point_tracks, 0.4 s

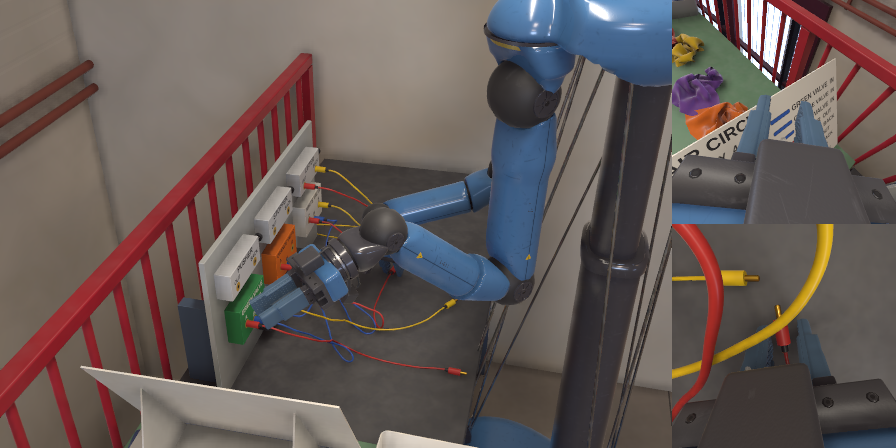R 147 114 1970, 22 56 80, 89 21 -40, 28. L -109 133 1163, -82 54 -18, -47 -46 76, 28. Base. Camera 1157, -3 -85 -53
0: (384.4, 241.9, 1.874)
1: (383.9, 265.1, 1.979)
2: (401.0, 269.5, 1.960)
10: (328.6, 266.7, 1.185)
11: (257.3, 301.8, 1.181)
12: (269.8, 319.1, 1.145)
base: (0.000, 0.000, 0.000)

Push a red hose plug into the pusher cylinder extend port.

0: (384.5, 242.0, 1.875)
1: (388.8, 266.8, 1.974)
2: (395.9, 268.6, 1.966)
10: (328.2, 266.7, 1.185)
11: (257.0, 301.9, 1.182)
12: (269.5, 319.1, 1.145)
